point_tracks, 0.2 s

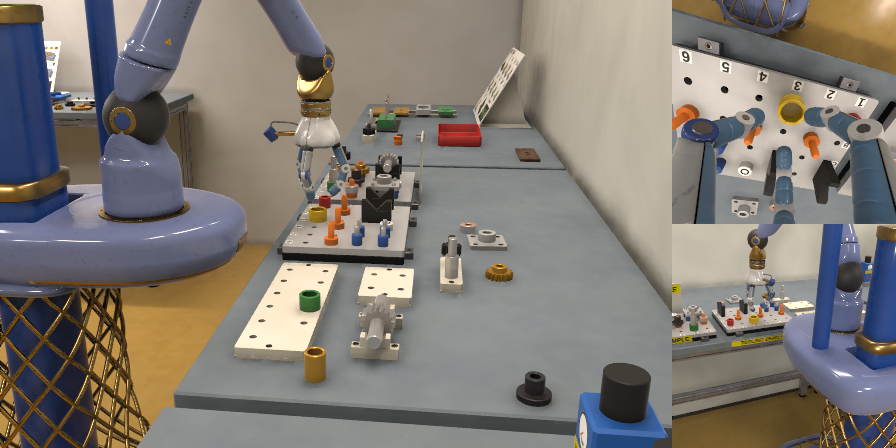R -37 -70 1446, 1 95 30, 39 -28 88, 46, tips 0 -31 147, 27 16 146, -27 16 146. Base. Camera 446, -1 -95 -30
0: (315.4, 129.0, 1.411)
1: (309.5, 192.3, 1.417)
2: (323.2, 184.6, 1.475)
3: (0.000, -0.031, 0.147)
4: (0.027, 0.016, 0.146)
5: (-0.027, 0.016, 0.146)
base: (0.000, 0.000, 0.000)

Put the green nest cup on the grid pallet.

0: (314.8, 129.8, 1.386)
1: (308.6, 194.2, 1.393)
2: (322.6, 186.3, 1.451)
5: (-0.026, 0.016, 0.146)
